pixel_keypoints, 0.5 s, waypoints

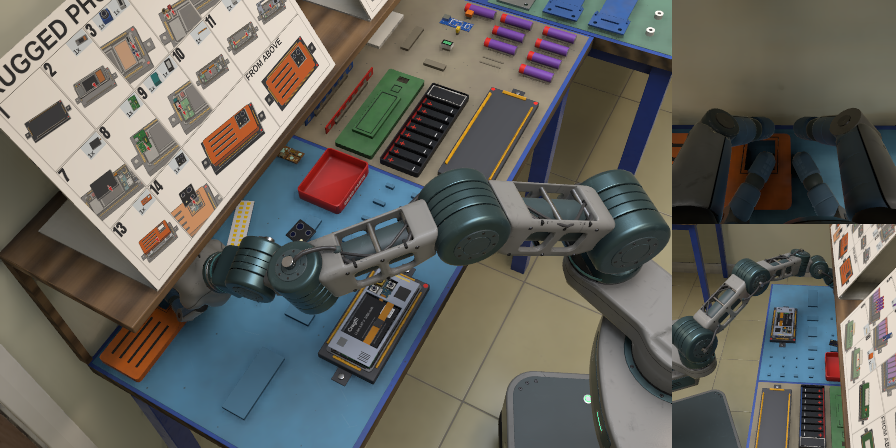R -263 84 1228, -61 9 79, 79 -3 61, 34, tips 0 -26 158, 27 0 157, 0 27 157, -27 0 157. Base. Camera 1061, -8 -58 -81

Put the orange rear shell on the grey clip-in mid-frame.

R371576506326581511345580501t500513500i488500500m500489501r512500501 B500500500
